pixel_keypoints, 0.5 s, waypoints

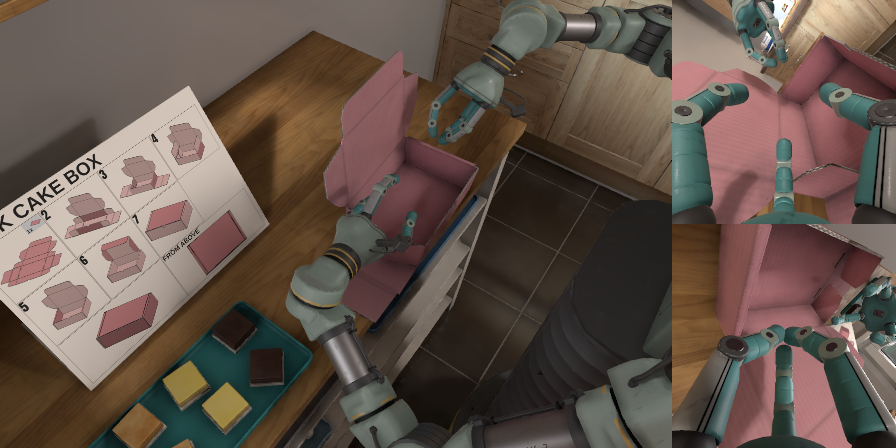R 208 -170 1032, -53 78 34, -49 4 -87, 5, tips 0 -7 148, 4 5 147, -15 9 147. L 98 -42 939, 54 -63 56, 74 67 4, 73, tips 0 45 147, 39 -23 146, -39 -22 147. Base. Camera 1686, 1 -62 -78

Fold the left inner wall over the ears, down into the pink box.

R641297538603371493601365498t500503499i499497499m509495500 L519539513573500512533444512t500500500i500500500m500500500 B500500500
